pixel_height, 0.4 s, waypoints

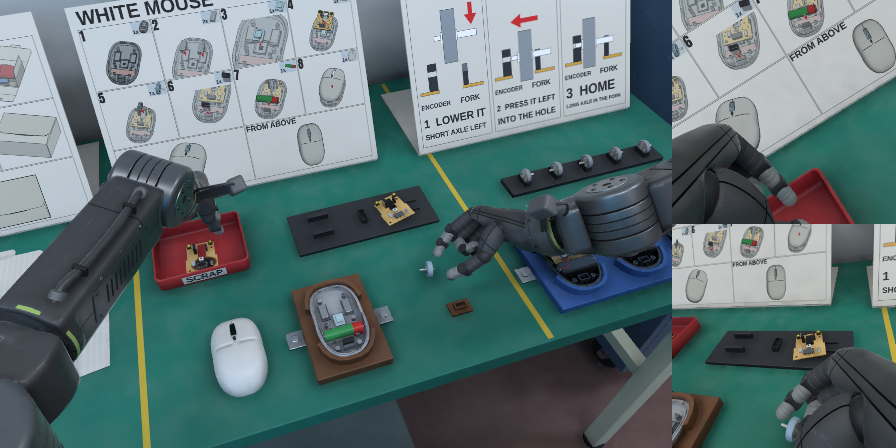R 127 529 415, -69 66 -29, -24 17 95, 18, tips 13 18 104, 13 61 105, 5 36 62, -9 34 55, -18 33 50. L -184 539 500, 19 98 8, 31 1 -95, 5, tips 12 -27 104, 13 -52 105, 6 -36 60, -8 -34 53, -18 -33 48. Camera 596, -2 74 67, 100 3 0

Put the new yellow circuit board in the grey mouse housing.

R471260066500500500499t500500500i500500500m500500500r500500500l500500500 L306200060500487491501t500500500i499500500m500500502r500500502l500500501
